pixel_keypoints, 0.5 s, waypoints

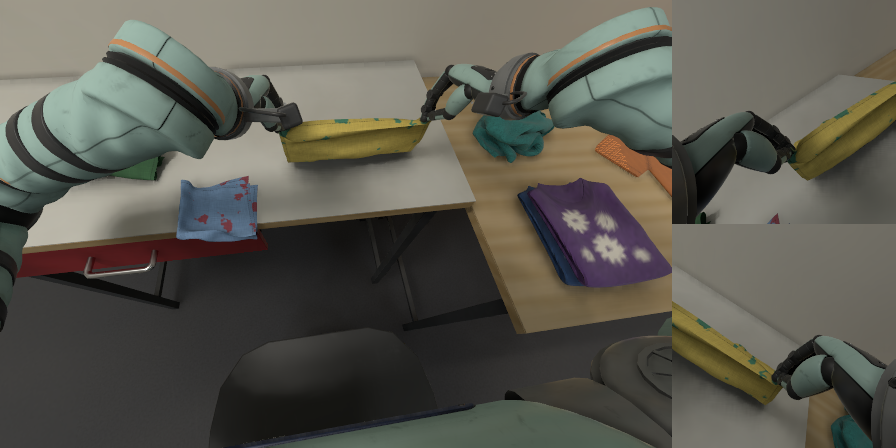R 145 -168 392, -36 30 88, -13 -95 27, 0, tips 11 43 100, 17 40 102, 4 47 104. L -81 -144 374, 25 25 94, 13 95 -28, 0, tips 12 -44 99, 18 -46 105, 3 -44 103. Base. Head -8 50. Camera 1245, 3 -44 -90

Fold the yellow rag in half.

R640201625584323572581311579t506519488i499486492m501490495 L397212636444337575443325582t505480487i498521489m501507496 B500500500
